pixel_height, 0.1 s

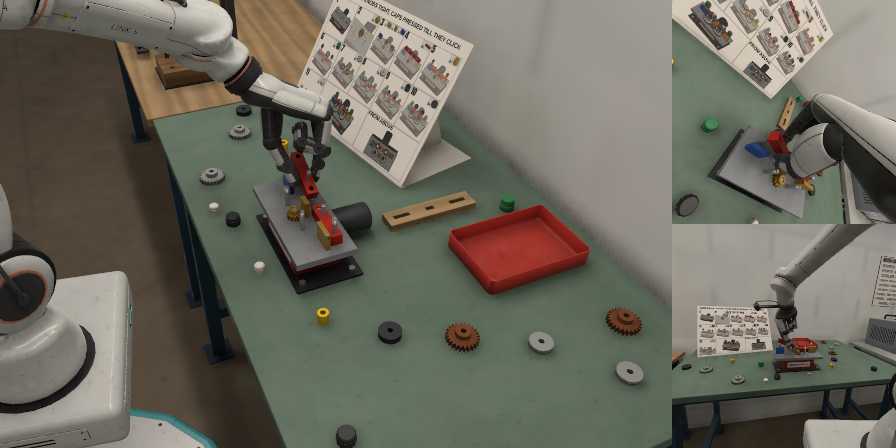R -54 636 911, 12 96 -25, 92 -1 38, 4, tips 20 48 176, 22 83 178, 10 64 89, -14 61 79, -31 60 72. Base. Camera 755, 0 64 77, 100 0 0

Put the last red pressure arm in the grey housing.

R303177111500500501496t505519494i503481494m500499500r500500500l501500500
